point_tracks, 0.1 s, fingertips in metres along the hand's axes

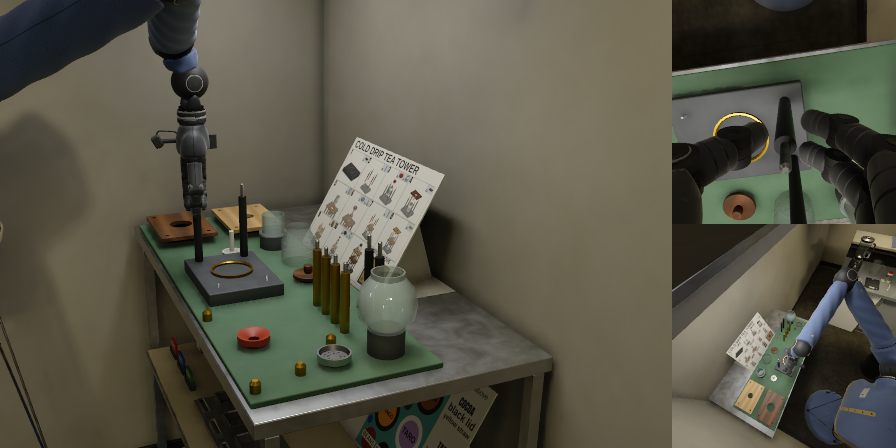R -304 -44 1658, -1 95 31, -21 -30 93, 27, tips 0 -25 176, 15 24 178, -15 24 178. Base. Camera 643, 1 -95 -31
0: (192.2, 148.5, 1.621)
1: (195.3, 205.8, 1.636)
2: (194.5, 199.9, 1.680)
3 thumb: (0.000, -0.025, 0.176)
4 index: (0.015, 0.024, 0.178)
5 middle: (-0.015, 0.024, 0.178)
base: (0.000, 0.000, 0.000)

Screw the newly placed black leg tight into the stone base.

0: (192.8, 148.6, 1.621)
1: (200.3, 205.3, 1.640)
2: (190.8, 200.4, 1.676)
